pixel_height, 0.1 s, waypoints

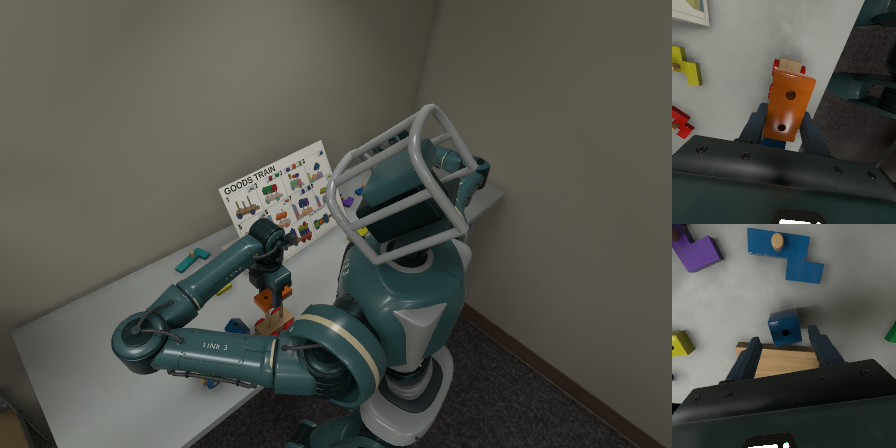R 272 866 1211, 0 100 0, 47 0 88, 65. L -102 786 607, 0 100 0, 71 0 -71, 44. Base. Camera 938, 5 66 75, 100 -8 0

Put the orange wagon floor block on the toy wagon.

R388187073499499500500 L269296150500500500491 B500500500
